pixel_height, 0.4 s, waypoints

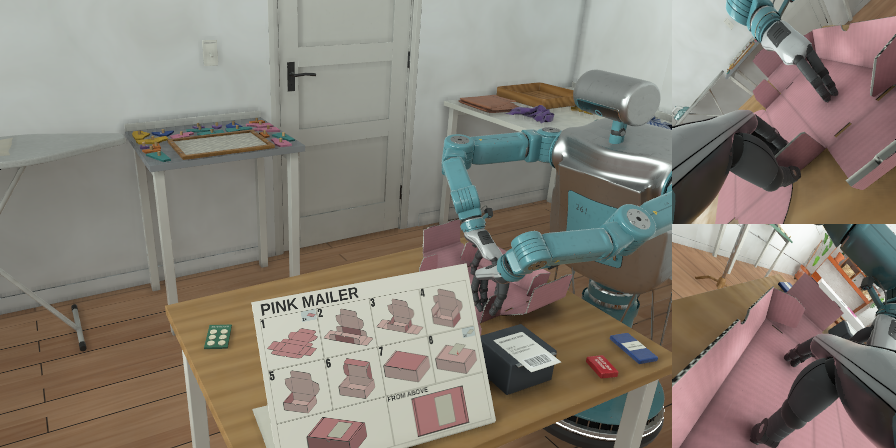R 411 786 1412, 0 100 -2, 41 -2 -91, 96, tips 16 -9 122, 21 106 124, 4 107 125. L 370 760 1234, -2 100 -1, 55 0 -83, 12, tips 16 -31 124, 21 -57 126, 5 -58 126. Base. Camera 801, 1 41 91, 100 -1 0

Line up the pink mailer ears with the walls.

R485282006502499500500t500502501m501499501 L486307040500500500488t500493500i500506500m500507500 B500500500
